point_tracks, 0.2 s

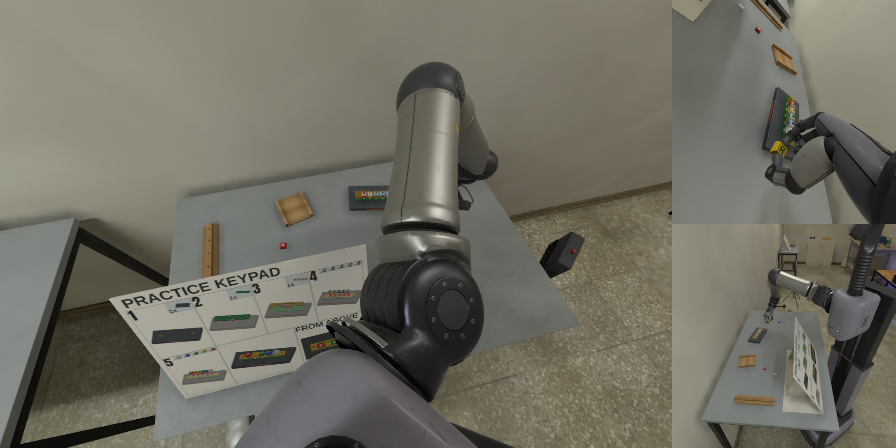R 231 -67 749, 0 50 86, -93 -32 19, 7, tips 15 25 90, 15 51 92, 6 38 53, -8 36 47. Base. Head -50 60. Camera 676, 0 -51 -86
0: (427.6, 171.9, 0.645)
1: (419.5, 201.3, 0.747)
2: (410.4, 198.5, 0.752)
3: (0.015, 0.025, 0.090)
4: (0.015, 0.051, 0.092)
5: (0.006, 0.038, 0.053)
6: (-0.008, 0.036, 0.047)
base: (0.000, 0.000, 0.000)
head: (-0.865, 1.039)

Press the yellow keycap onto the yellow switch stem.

0: (408.2, 165.8, 0.656)
1: (400.8, 196.4, 0.755)
2: (395.5, 192.3, 0.763)
3: (0.015, 0.030, 0.088)
4: (0.016, 0.046, 0.090)
5: (0.006, 0.037, 0.054)
